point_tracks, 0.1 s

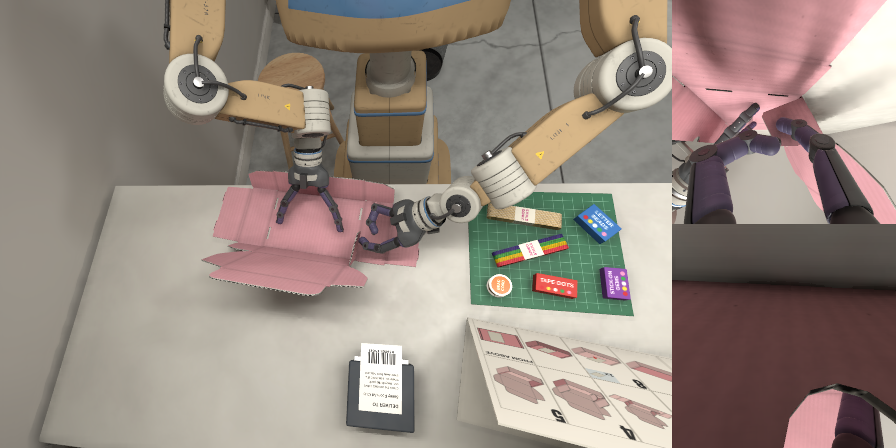R -62 -3 826, -1 88 47, 97 12 -20, 126, tips 0 -76 146, 0 74 147. L 62 35 751, -66 33 67, 10 93 -35, 0, tips 0 -1 145, 0 -11 108. Base. Camera 1573, -15 -34 -93
0: (307.5, 173.7, 0.769)
1: (279.7, 218.0, 0.840)
2: (338.7, 225.4, 0.811)
3: (0.000, -0.076, 0.146)
4: (0.000, 0.074, 0.147)
10: (408.4, 220.7, 0.670)
11: (364.3, 243.6, 0.747)
12: (363.0, 234.9, 0.754)
13: (0.000, -0.001, 0.145)
14: (0.000, -0.011, 0.108)
base: (0.000, 0.000, 0.000)

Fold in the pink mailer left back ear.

0: (308.4, 175.0, 0.777)
1: (282.3, 218.5, 0.849)
2: (337.5, 225.8, 0.822)
3: (0.000, -0.064, 0.150)
4: (0.000, 0.061, 0.151)
10: (402.0, 218.9, 0.669)
11: (359.1, 243.3, 0.746)
12: (357.6, 234.6, 0.753)
14: (0.000, -0.011, 0.109)
